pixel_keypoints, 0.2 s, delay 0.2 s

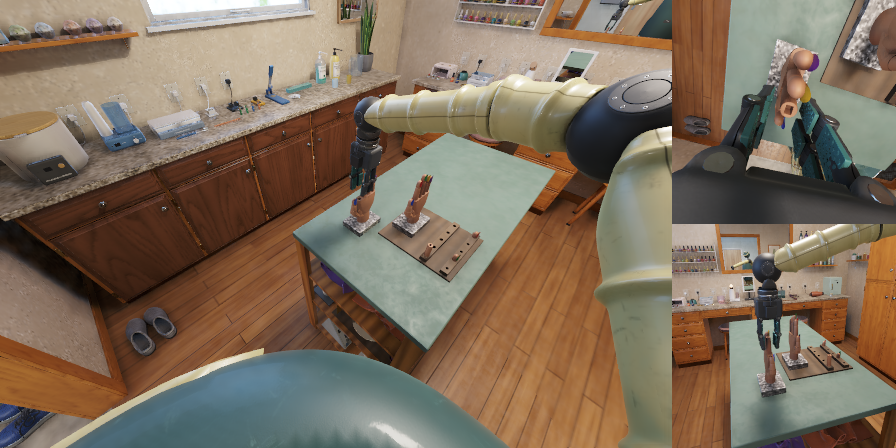R 84 -127 812, -3 68 73, 69 54 -48, 34. Base. Camera 684, 0 -70 -72

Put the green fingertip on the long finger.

R532376459 B500500500
